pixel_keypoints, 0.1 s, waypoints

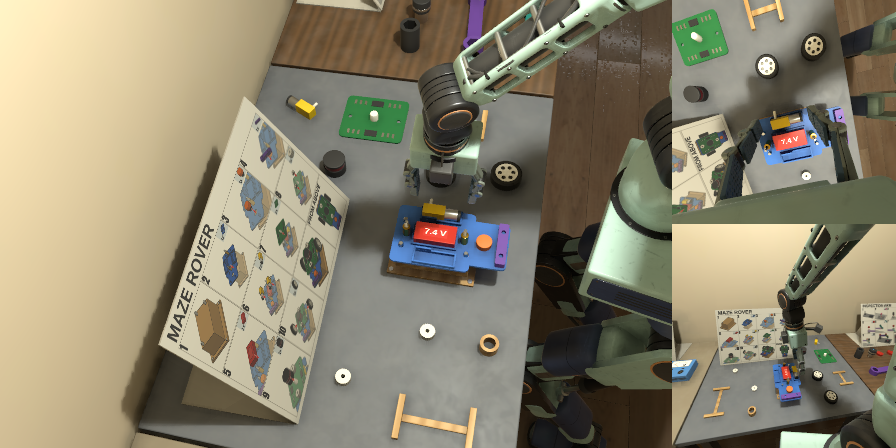R 174 -57 1200, 11 36 92, 97 15 -18, 80. Base. Camera 1140, -8 -52 -85

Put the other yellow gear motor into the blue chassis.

R604391504572436502633445504 B501500500
